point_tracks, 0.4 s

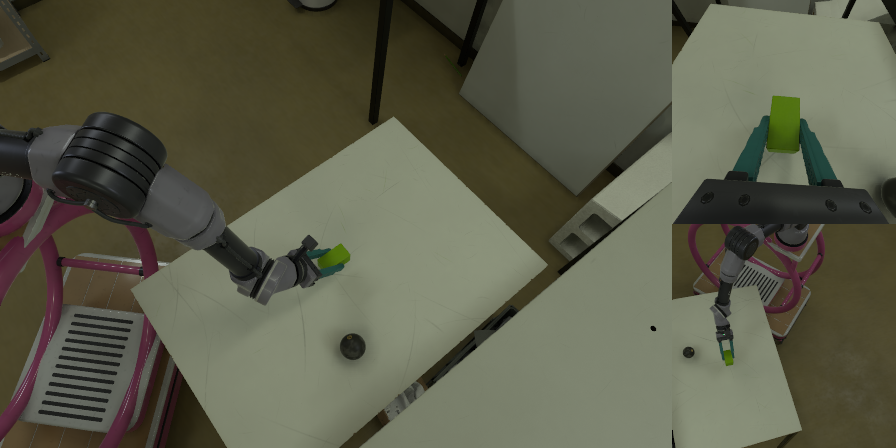R -8 86 1109, 57 -9 82, 61 72 -34, 38. Camera 1828, 0 -43 -90
0: (300.4, 267.2, 1.011)
1: (324.6, 250.0, 1.119)
2: (339.2, 268.1, 1.099)

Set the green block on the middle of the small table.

0: (307.2, 277.1, 1.033)
1: (337.6, 268.1, 1.131)
2: (341.7, 274.8, 1.124)
